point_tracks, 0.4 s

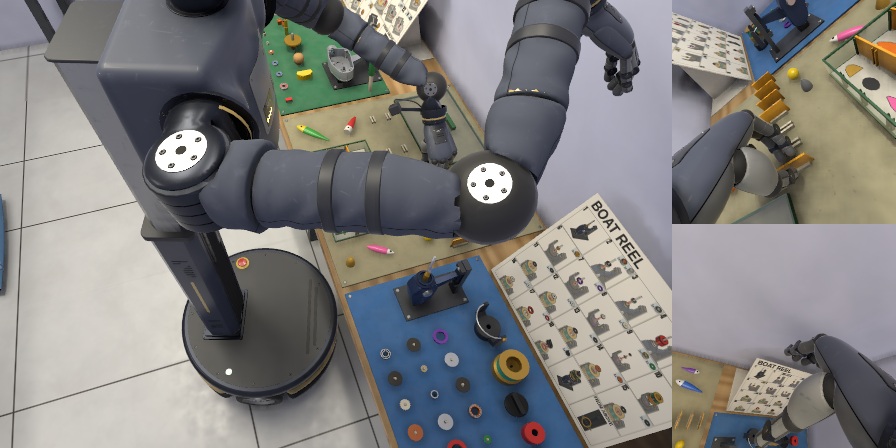R 358 -222 690, -3 53 85, 100 2 2, 96, tips 15 -12 123, 21 106 124, 4 106 125, -13 107 122, -28 104 102. L 246 -142 1227, -3 53 85, -31 -81 49, 12, tips 15 -33 125, 24 -60 125, 7 -60 125, -10 -40 66, -21 -39 59. Base. Camera 1764, 3 -53 -85
0: (616.5, 0.7, 0.588)
1: (534.7, 74.6, 0.689)
2: (610.8, 76.5, 0.691)
3: (0.015, -0.012, 0.123)
4: (0.021, 0.106, 0.124)
5: (0.004, 0.106, 0.125)
6: (-0.013, 0.107, 0.122)
7: (-0.028, 0.104, 0.102)
10: (436.4, 139.5, 1.125)
11: (424.2, 165.4, 1.235)
12: (429.2, 174.5, 1.219)
13: (0.015, -0.033, 0.125)
14: (0.024, -0.060, 0.125)
15: (0.007, -0.060, 0.125)
16: (-0.010, -0.040, 0.066)
17: (-0.021, -0.039, 0.059)
base: (0.000, 0.000, 0.000)

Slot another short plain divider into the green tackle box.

0: (616.4, 0.6, 0.588)
1: (534.6, 74.5, 0.689)
2: (610.7, 76.4, 0.691)
10: (436.1, 140.4, 1.128)
11: (424.3, 166.7, 1.237)
12: (428.7, 174.7, 1.223)
13: (0.015, -0.037, 0.125)
14: (0.024, -0.057, 0.125)
15: (0.007, -0.057, 0.125)
16: (-0.010, -0.040, 0.065)
17: (-0.022, -0.039, 0.059)
